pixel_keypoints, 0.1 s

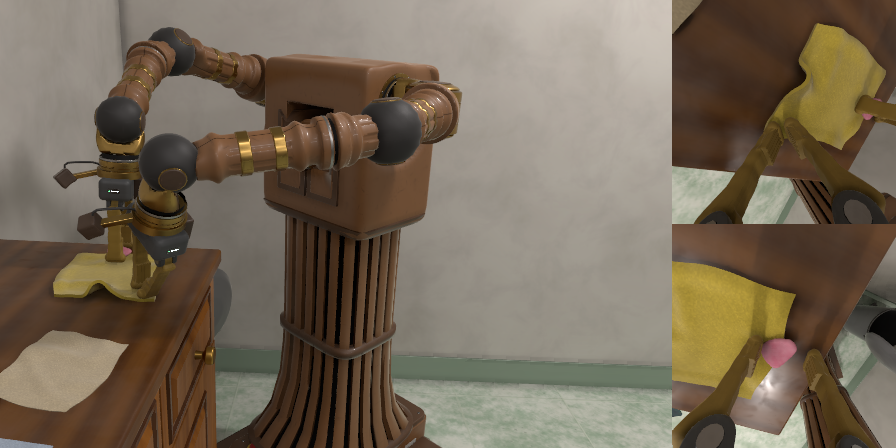R -359 36 924, -11 95 29, -13 -30 95, 52. L -271 86 786, -33 76 56, -63 -62 47, 4. Camera 1220, 5 -95 -32

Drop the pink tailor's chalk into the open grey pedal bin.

R284428510280542515291521509 L323493500305579501314599498
